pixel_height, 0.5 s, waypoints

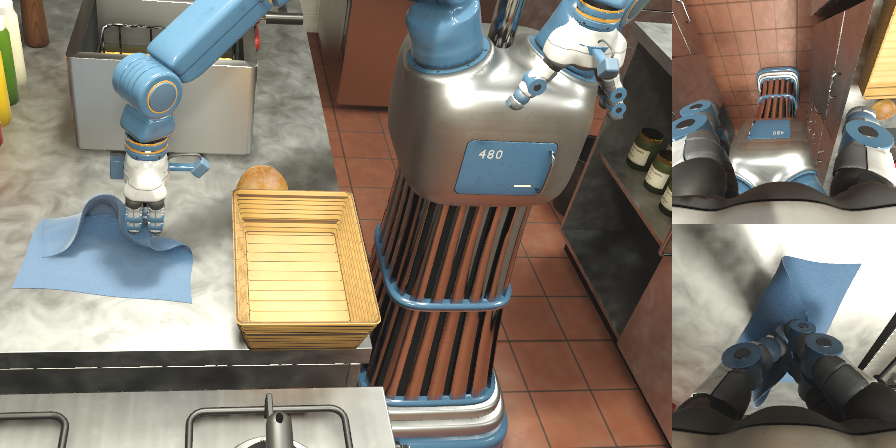R -197 737 881, -4 100 -5, 15 -5 -99, 0, tips 0 -8 116, 15 9 120, -16 9 120. L 388 487 927, 0 100 0, -99 0 -12, 115, tips 0 72 116, 15 -71 117, -15 -71 117. Camera 825, 8 63 77, 99 -12 0

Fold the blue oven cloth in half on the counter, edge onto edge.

R145216089t500505497i500497499m500497499 L566098338
